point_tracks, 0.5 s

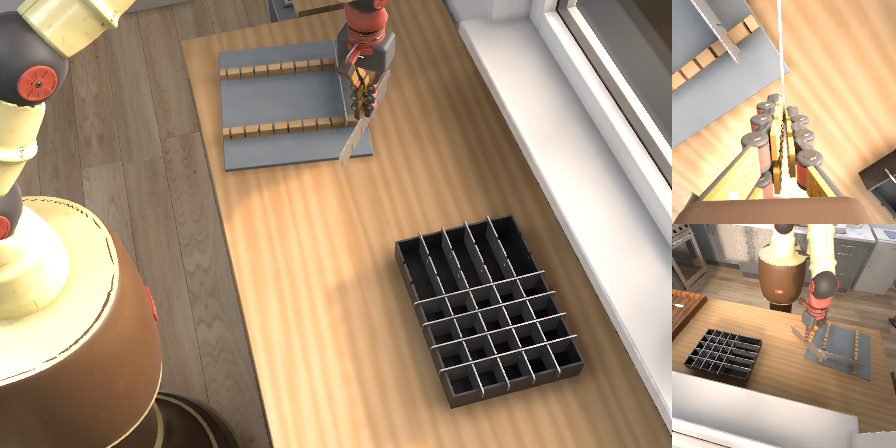R 55 -221 1539, 2 58 82, 91 32 -25, 1. Base. Camera 1284, -3 -58 -81
0: (364.8, 58.3, 1.442)
1: (359.2, 104.0, 1.542)
2: (369.6, 107.2, 1.537)
base: (0.000, 0.000, 0.000)

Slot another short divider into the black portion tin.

0: (413.6, 109.1, 1.367)
1: (405.9, 153.0, 1.469)
2: (414.1, 159.0, 1.460)
